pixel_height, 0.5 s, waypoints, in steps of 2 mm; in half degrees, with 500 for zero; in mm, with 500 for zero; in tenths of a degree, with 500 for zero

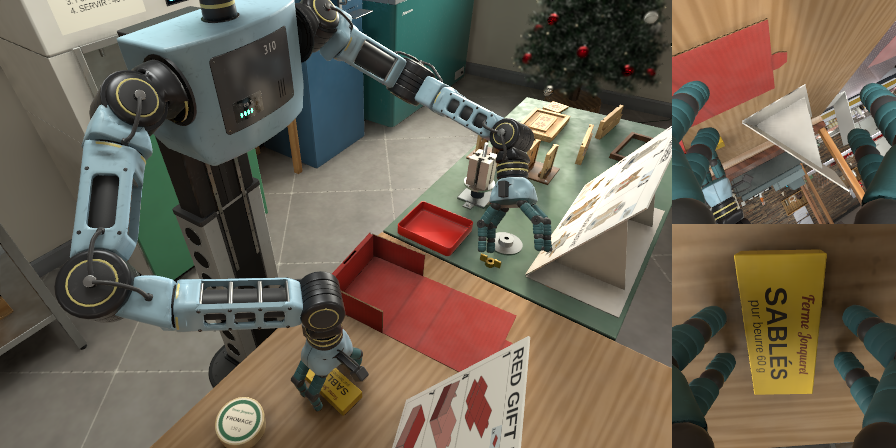R -56 735 431, -1 100 0, -72 -1 -69, 75, tips 19 -45 131, 19 46 131, -19 46 131, -19 -45 131. L 315 621 643, -7 68 -73, 72 -47 -51, 98, tips 18 58 131, 19 -57 131, -19 -57 131, -19 57 131. Base. Camera 1578, -4 65 76, 100 6 0

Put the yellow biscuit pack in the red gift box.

R329381418500500499456t500522498i500474497m500474497r500525497 L513244478500500500501t500500500i500500500m500500500r500500500 B500500500
